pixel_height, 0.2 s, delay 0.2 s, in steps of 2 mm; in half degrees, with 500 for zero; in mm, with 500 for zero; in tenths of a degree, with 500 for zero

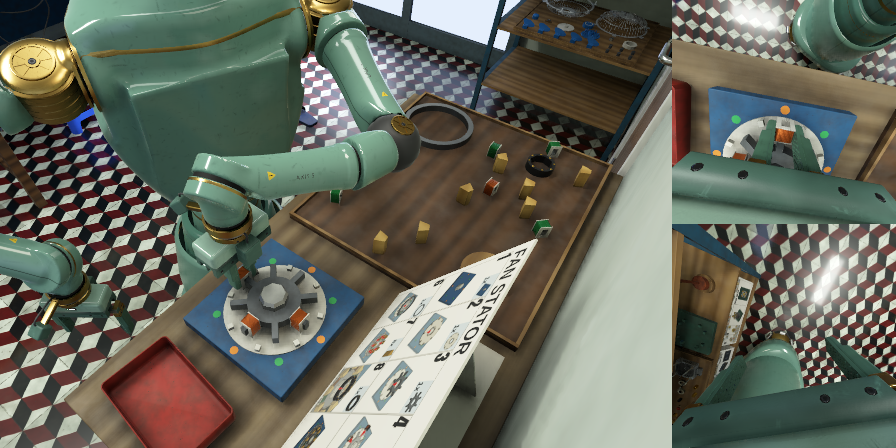R -468 827 445, 0 100 0, -100 0 2, 110. L -147 620 429, 0 100 1, 63 -1 78, 23. Base. Camera 1491, 1 75 66, 100 -1 0

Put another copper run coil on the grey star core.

R098325332 L246277435500500500490 B500500500
